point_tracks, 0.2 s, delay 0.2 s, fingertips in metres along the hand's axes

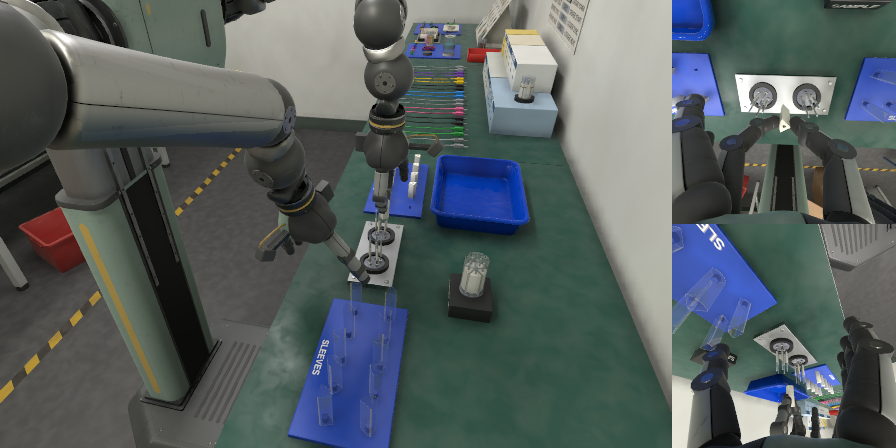R -14 53 726, 27 59 76, -75 -37 55, 126, tips 0 -75 145, 23 74 147, 0 74 147, -23 74 147. L 90 -44 805, 4 80 60, -29 58 -76, 8, tips 0 15 145, 23 -90 139, 0 -11 146, -23 -90 138. Base. Camera 568, -3 -81 -58
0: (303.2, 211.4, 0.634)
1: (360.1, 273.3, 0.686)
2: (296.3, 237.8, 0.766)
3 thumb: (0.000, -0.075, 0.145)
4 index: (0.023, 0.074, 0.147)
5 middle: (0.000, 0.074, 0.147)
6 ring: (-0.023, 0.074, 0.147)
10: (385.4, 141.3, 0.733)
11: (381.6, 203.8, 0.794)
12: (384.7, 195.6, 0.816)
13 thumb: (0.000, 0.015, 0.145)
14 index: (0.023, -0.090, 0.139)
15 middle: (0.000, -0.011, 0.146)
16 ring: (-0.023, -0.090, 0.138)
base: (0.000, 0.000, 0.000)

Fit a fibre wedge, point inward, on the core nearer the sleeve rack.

0: (303.0, 211.7, 0.635)
1: (359.9, 273.6, 0.686)
2: (296.0, 238.0, 0.766)
10: (378.6, 152.6, 0.717)
11: (375.7, 214.5, 0.781)
12: (378.1, 208.5, 0.796)
13 thumb: (0.000, 0.013, 0.144)
15 middle: (0.000, -0.008, 0.145)
base: (0.000, 0.000, -0.001)
